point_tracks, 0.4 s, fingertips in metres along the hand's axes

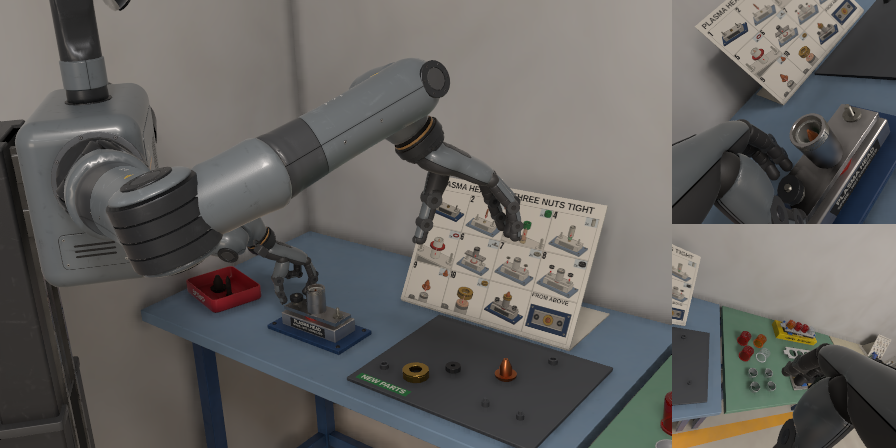R 171 8 1115, 6 93 35, 98 -12 13, 96, tips 17 -13 122, 29 106 123, 6 107 125, -18 107 121. L -89 154 1830, 7 93 35, -87 23 -44, 43, tips 17 -17 124, 26 -76 125, 6 -77 124, -13 -40 66. Camera 853, -7 -93 -35
0: (461.4, 142.2, 1.072)
1: (420.4, 233.9, 1.107)
2: (503.8, 223.6, 1.122)
3 thumb: (0.017, -0.013, 0.122)
4 index: (0.029, 0.106, 0.123)
5 middle: (0.006, 0.107, 0.125)
6 ring: (-0.018, 0.107, 0.121)
10: (290.2, 242.4, 1.788)
11: (282.0, 296.6, 1.816)
12: (307.4, 289.1, 1.844)
13 thumb: (0.017, -0.017, 0.124)
14 index: (0.026, -0.076, 0.125)
15 middle: (0.006, -0.077, 0.124)
16 ring: (-0.013, -0.040, 0.066)

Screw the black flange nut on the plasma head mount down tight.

0: (461.6, 142.6, 1.071)
1: (420.6, 234.3, 1.106)
2: (504.0, 224.0, 1.121)
10: (290.9, 242.6, 1.786)
11: (290.2, 299.1, 1.801)
12: (300.1, 286.9, 1.856)
14 index: (0.027, -0.076, 0.125)
